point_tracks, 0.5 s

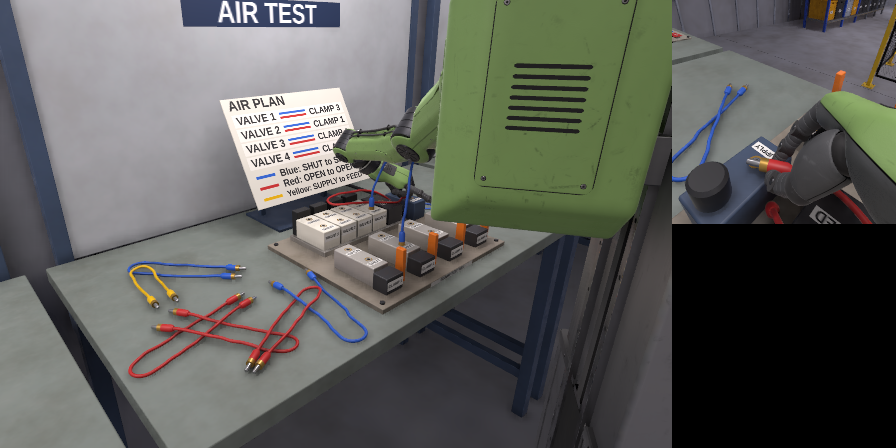R 184 -79 1277, 25 62 74, 91 10 -40, 0, tips 22 41 123, 22 64 127, 6 33 91, -17 145 98. Base. Camera 1361, 0 -92 -39
0: (393.9, 164.1, 1.188)
1: (397.2, 194.6, 1.281)
2: (404.2, 195.2, 1.273)
3: (0.022, 0.041, 0.123)
4: (0.022, 0.064, 0.127)
5: (0.006, 0.033, 0.091)
6: (-0.017, 0.145, 0.098)
base: (0.000, 0.000, 0.000)

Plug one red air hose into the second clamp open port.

0: (392.5, 156.7, 1.181)
1: (396.6, 187.4, 1.275)
2: (403.5, 188.0, 1.266)
3: (0.022, 0.054, 0.118)
4: (0.021, 0.052, 0.123)
6: (-0.017, 0.144, 0.098)
